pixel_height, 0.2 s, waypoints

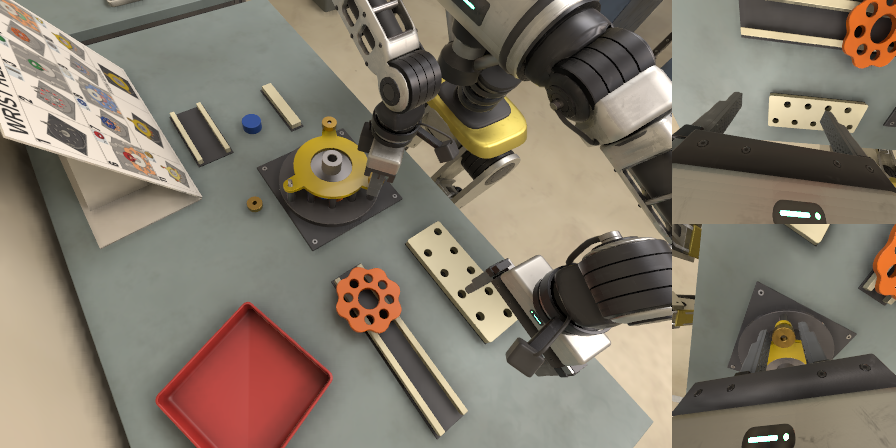R 115 482 340, 0 100 0, -28 0 -96, 40. L 270 450 81, 0 100 0, -45 0 89, 110. Base. Camera 566, 7 89 45, 100 -8 0

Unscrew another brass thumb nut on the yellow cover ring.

R376178085500448500460 L500324116 B500500500
